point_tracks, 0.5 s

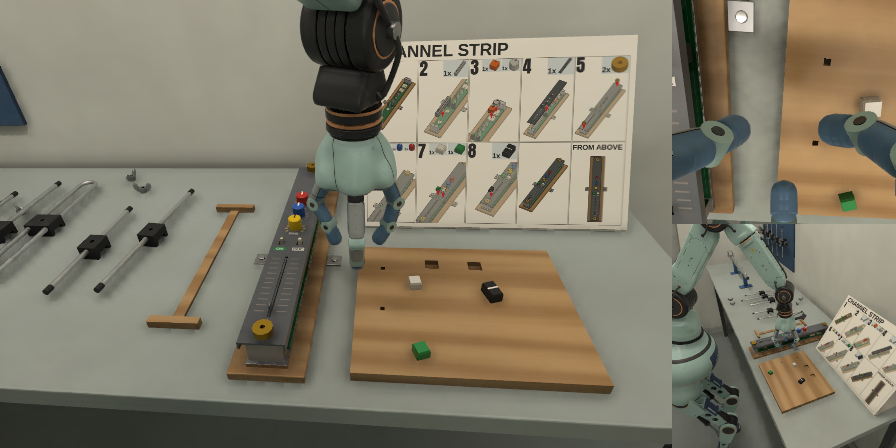R 26 23 547, 5 82 56, 85 26 -46, 47, tips 0 -32 147, 28 16 147, -27 16 147. Base. Camera 404, -5 -83 -56
0: (353.8, 154.4, 0.479)
1: (333.3, 233.9, 0.562)
2: (379.8, 249.0, 0.532)
3: (0.000, -0.032, 0.147)
4: (0.028, 0.016, 0.147)
5: (-0.027, 0.016, 0.147)
base: (0.000, 0.000, 0.000)

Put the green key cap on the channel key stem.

0: (384.1, 183.4, 0.437)
1: (363.5, 259.9, 0.527)
2: (403.1, 288.9, 0.482)
3: (0.000, -0.031, 0.147)
